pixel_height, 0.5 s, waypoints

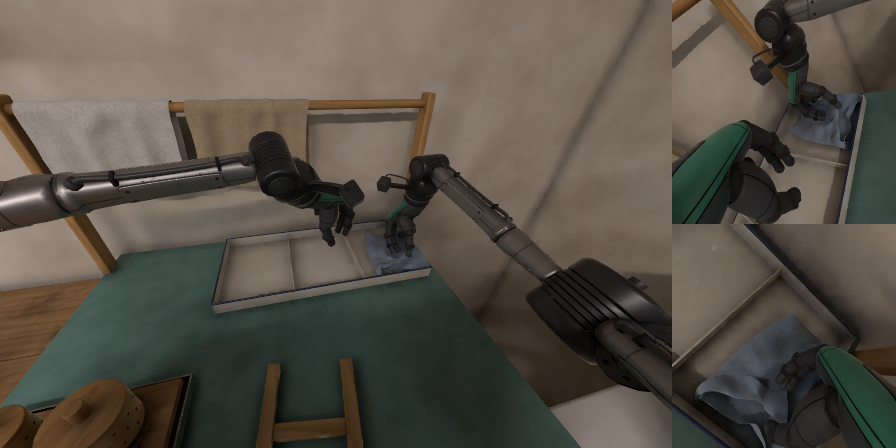R 174 391 484, 12 89 -45, -32 46 83, 42, tips 15 18 124, 24 75 126, 7 75 125, -10 40 66, -21 39 59. L 5 281 394, 7 99 11, -53 13 -84, 24, tips 15 -27 124, 24 -66 126, 6 -67 126, -10 -40 66, -21 -39 60. Base. Head -6 26. Camera 425, 1 54 84, 100 -1 0

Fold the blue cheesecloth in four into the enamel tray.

R405253035501500500501t500500500i500500500m500500500r500500500l500500500 L336233144500500500499t500500500i500500500m500500500r500500500l501500499 B500500500
